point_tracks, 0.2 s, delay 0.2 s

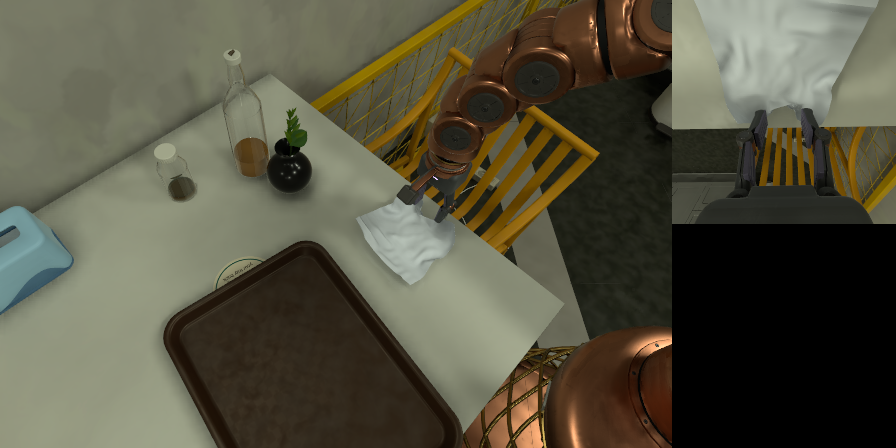R 174 -35 814, -3 52 85, -71 -61 34, 44. Camera 718, 4 -51 -86
0: (444.6, 163.2, 0.712)
1: (442.5, 214.6, 0.803)
2: (415.3, 193.9, 0.825)

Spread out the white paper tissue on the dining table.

0: (441.9, 174.3, 0.737)
1: (440.0, 222.9, 0.829)
2: (413.8, 202.5, 0.851)
